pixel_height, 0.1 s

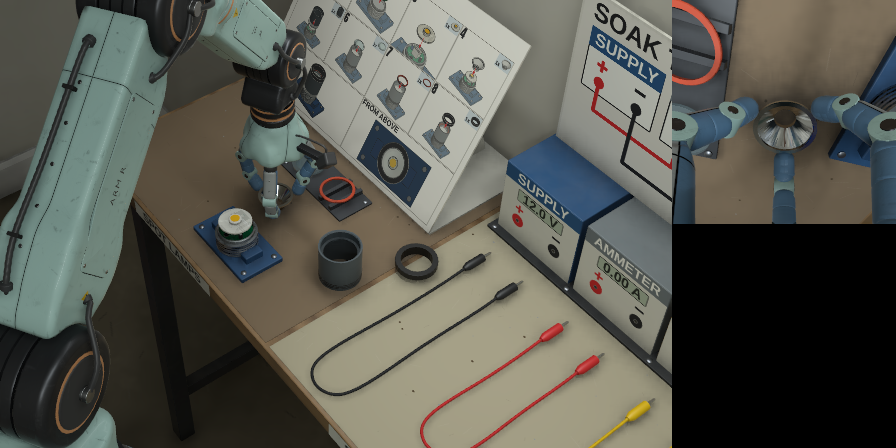R -79 1143 1114, 0 100 0, -92 0 -40, 49, tips 0 -30 147, 27 16 147, -30 18 147. Base. Camera 1169, 0 73 68, 100 0 0

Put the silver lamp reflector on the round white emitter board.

R276192026500500500483t500502500i497499500m504497500 B500500500
